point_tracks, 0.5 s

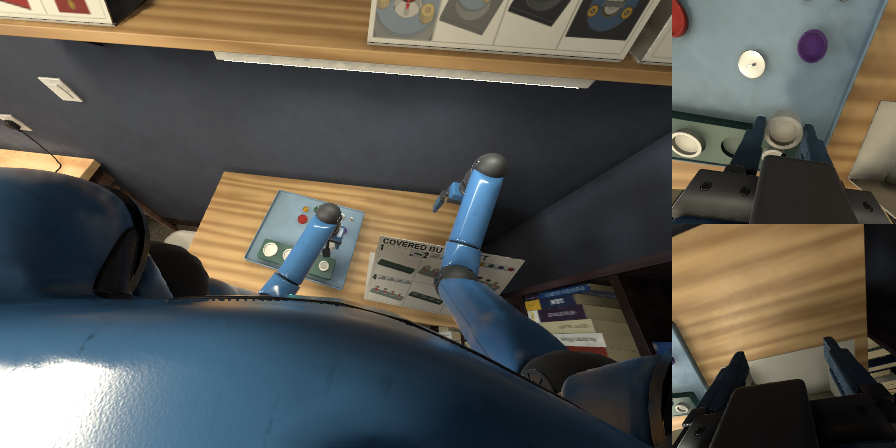R 403 -46 786, 0 45 89, 97 22 -11, 94. L -20 74 866, 0 45 89, 96 26 -14, 45. Base. Camera 891, 0 -45 -89
0: (467.8, 189.9, 0.679)
1: (433.2, 206.4, 0.792)
2: (466.6, 213.4, 0.780)
10: (329.0, 228.8, 0.759)
11: (337.9, 244.4, 0.862)
12: (321.8, 239.7, 0.870)
base: (0.000, 0.000, 0.000)

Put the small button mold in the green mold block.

0: (467.8, 189.9, 0.679)
1: (433.2, 206.4, 0.792)
2: (466.5, 213.3, 0.779)
10: (307.4, 241.3, 0.744)
11: (318.2, 255.4, 0.847)
12: (303.6, 251.0, 0.855)
